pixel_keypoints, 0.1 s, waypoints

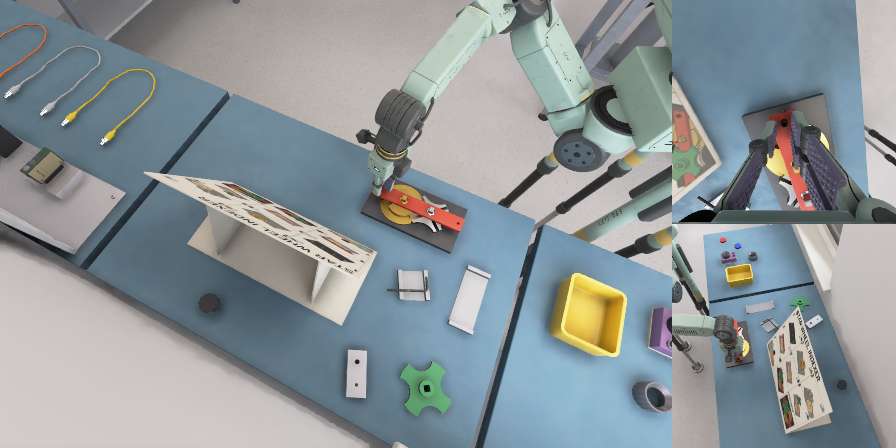R 110 -94 823, -2 41 91, 68 -66 31, 17. Base. Camera 776, 2 -40 -92

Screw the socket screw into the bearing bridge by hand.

R552398500539449500549435500 B500500500
